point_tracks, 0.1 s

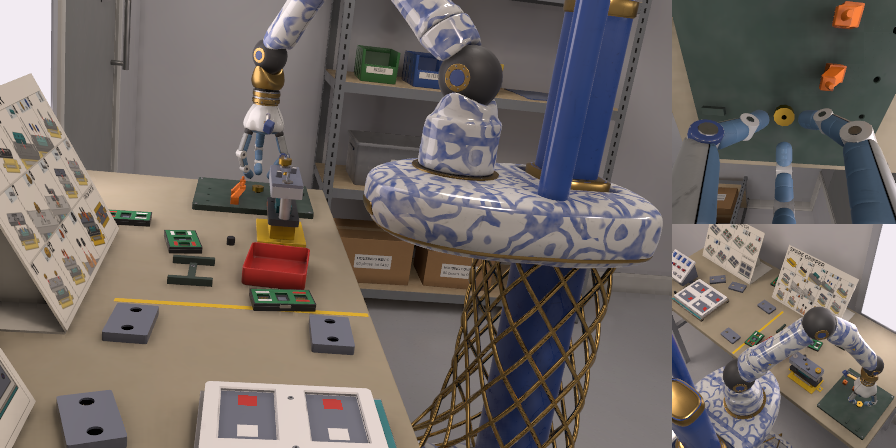R -169 -117 1640, -12 95 28, -94 -19 28, 34, tips 0 -26 147, 22 13 147, -22 13 147. Base. Camera 426, 12 -95 -29
0: (263.5, 116.2, 1.607)
1: (270.0, 172.3, 1.632)
2: (247.5, 168.0, 1.647)
3: (0.000, -0.026, 0.147)
4: (0.022, 0.013, 0.147)
5: (-0.022, 0.013, 0.147)
base: (0.000, 0.000, 0.000)

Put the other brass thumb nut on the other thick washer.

0: (263.7, 116.7, 1.606)
1: (269.9, 172.8, 1.633)
2: (247.4, 168.4, 1.648)
